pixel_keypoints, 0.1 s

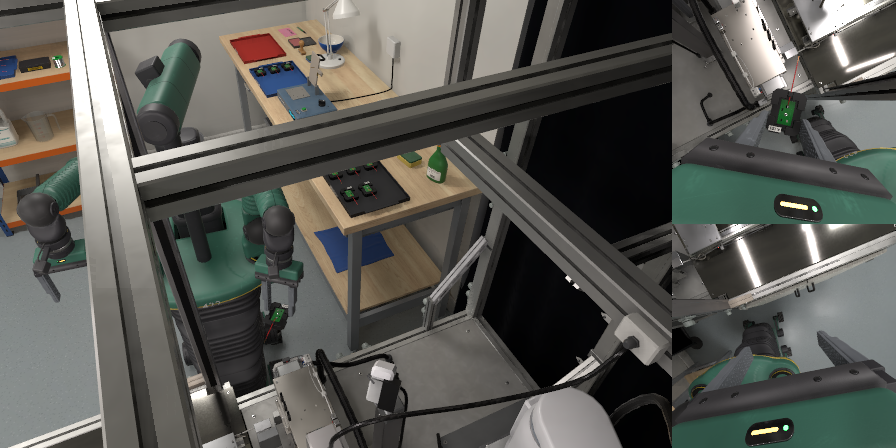R -616 161 1220, 1 73 68, -96 20 -20, 110. L -144 215 1289, -5 85 52, -96 -19 22, 54. Base. Camera 2148, -1 -73 -68

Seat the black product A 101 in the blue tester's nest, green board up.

R229546501276587501220605501 L443566501432618500455626501 B481507528
